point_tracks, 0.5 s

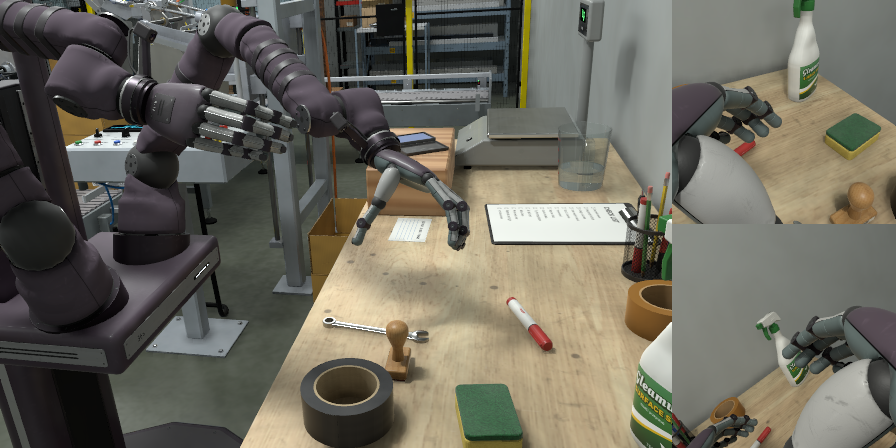R -92 -132 817, 86 21 46, 43 18 -89, 114, tips 15 -24 137, 21 109 141, 4 109 141, -13 110 136, -28 111 118. L 99 26 904, -10 97 -23, -90 1 44, 114, tips 15 32 133, 21 -117 136, 4 -117 137, -12 -118 132, -29 -118 113. Camera 519, -7 -93 -37
0: (176.6, 95.9, 0.763)
1: (250.1, 121.7, 0.877)
2: (283.3, 125.4, 0.758)
3: (0.015, -0.024, 0.137)
4: (0.021, 0.109, 0.141)
5: (0.004, 0.109, 0.141)
6: (-0.013, 0.110, 0.136)
7: (-0.028, 0.111, 0.118)
10: (409.0, 163.1, 0.931)
11: (360.9, 240.3, 0.933)
12: (447.5, 240.6, 0.874)
13: (0.015, 0.032, 0.133)
14: (0.021, -0.117, 0.136)
15: (0.004, -0.117, 0.137)
16: (-0.012, -0.118, 0.132)
17: (-0.029, -0.118, 0.113)

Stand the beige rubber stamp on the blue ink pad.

0: (176.3, 96.0, 0.762)
1: (249.9, 121.8, 0.877)
2: (283.1, 125.5, 0.758)
10: (409.6, 198.1, 0.878)
11: (357.9, 279.3, 0.883)
12: (448.1, 283.5, 0.818)
14: (0.021, -0.118, 0.136)
15: (0.004, -0.118, 0.136)
17: (-0.029, -0.118, 0.114)
